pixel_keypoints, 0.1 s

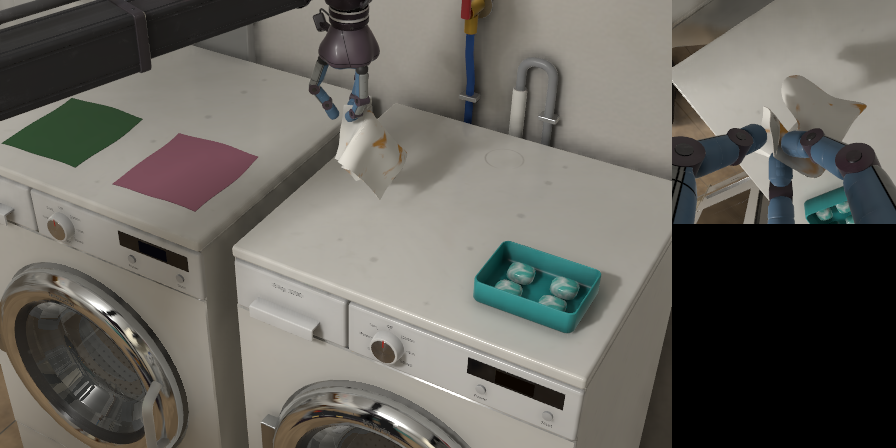R 21 -177 1644, 1 81 59, 100 0 -1, 11, tips 0 -23 146, 8 2 145, -8 2 146. Camera 1867, -1 -81 -58

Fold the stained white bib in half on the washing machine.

R512225500505330500519330500t500501500i494499498m506499497
